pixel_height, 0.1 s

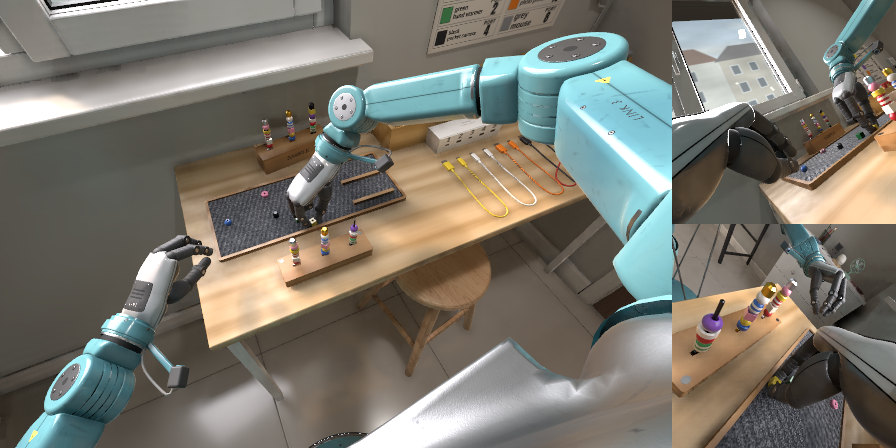R -47 502 389, 0 100 0, -83 0 -55, 0, tips 15 36 125, 16 58 126, 6 44 68. L -223 468 280, 32 59 74, 0 79 -62, 2, tips 15 -38 124, 21 -55 125, 4 -56 125. Base. Camera 523, 0 80 60, 100 0 0

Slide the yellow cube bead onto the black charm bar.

R311212037500501500499t501507498i501493498m500500498 L203256055500500500499t500500500i500500500m500500500 B500500500
